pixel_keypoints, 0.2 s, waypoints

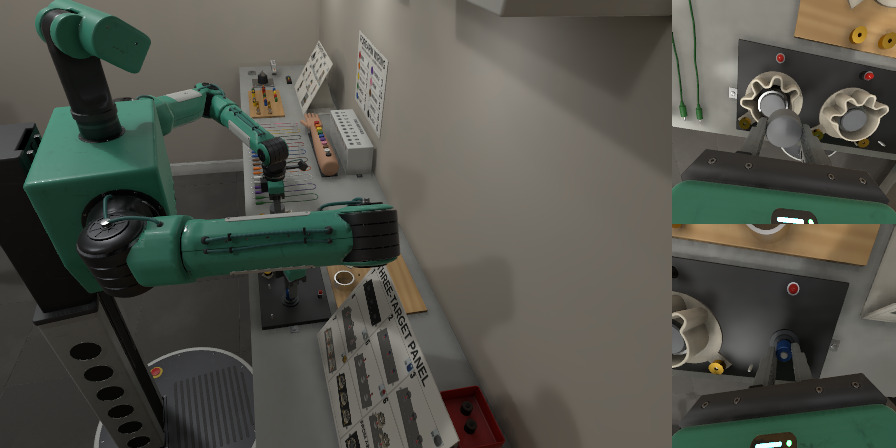R -126 183 1137, -4 78 62, 48 56 -67, 22. L -192 -51 1332, -3 78 63, 20 62 -76, 49. Base. Camera 900, 3 -78 -62

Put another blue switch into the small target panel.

R452552503452595496455603509 L438428500441484503440467497
